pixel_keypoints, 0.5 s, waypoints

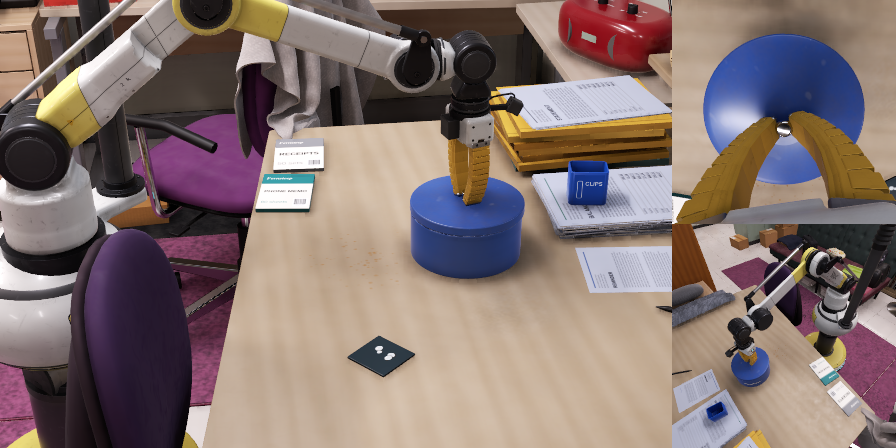R 230 -47 1898, 3 87 49, 36 45 -82, 14. Camera 1007, -3 -87 -49

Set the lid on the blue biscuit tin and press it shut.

R630385506626472503632480509
